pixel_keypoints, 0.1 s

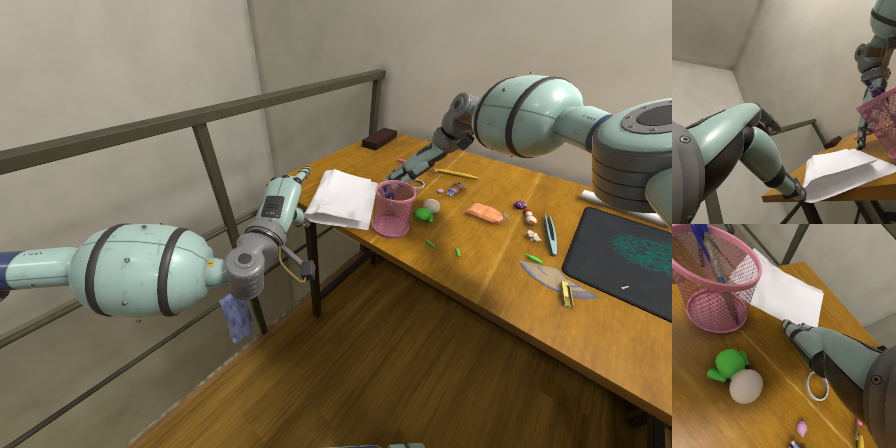R 214 -71 684, 20 82 54, -89 -8 45, 29, tips 55 104 74, 27 143 97, 4 153 103, -17 145 98. L -61 -55 549, 25 -11 96, -4 99 13, 65, tips 16 6 124, 15 -103 125, 6 -43 75, -10 -40 66. Camera 1124, 0 -78 -62

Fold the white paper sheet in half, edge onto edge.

R580389498592456497575457493t501500500i500500500m501490509r500499501 L455477501476490503475439499t500489500i500510501m500500500r500500500
